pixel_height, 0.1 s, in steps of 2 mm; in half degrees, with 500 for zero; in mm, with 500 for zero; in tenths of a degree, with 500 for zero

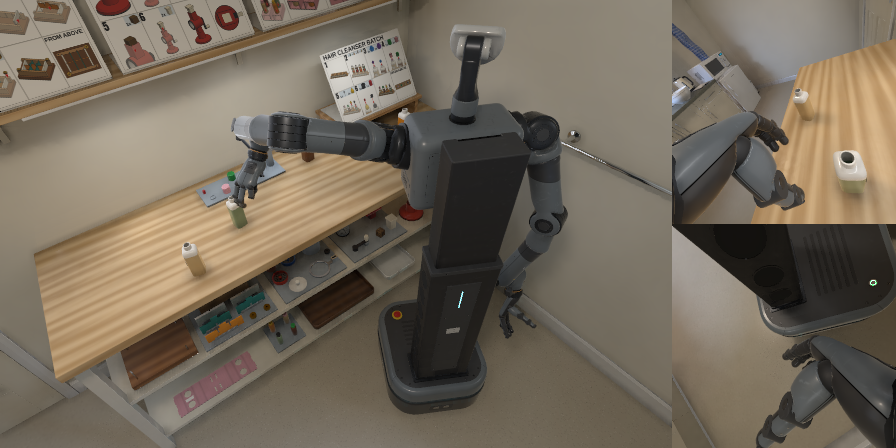R 605 1430 804, 46 46 -76, -54 82 17, 96, tips 17 -13 122, 29 106 123, 6 107 125, -18 107 121. L -366 858 1022, -16 98 8, 35 -2 93, 64, tips 17 -6 124, 27 -87 125, 6 -87 124, -13 -40 66. Base. Camera 1896, -5 70 71, 100 8 0

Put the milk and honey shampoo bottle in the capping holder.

R519329233t500500500 L233202520499483500499t500501500i500500500m500500501r500499499 B500500500
